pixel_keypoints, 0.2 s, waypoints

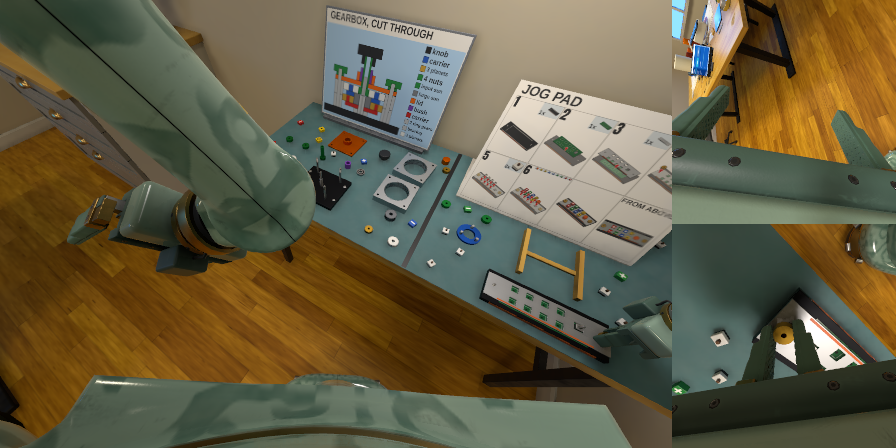R 526 218 462, 0 55 84, -92 32 -21, 20. L -232 28 295, -85 24 48, 53 32 78, 110. Base. Camera 1307, 0 -56 -83

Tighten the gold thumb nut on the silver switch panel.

R846650499778665495763671505 L369498501 B500500500
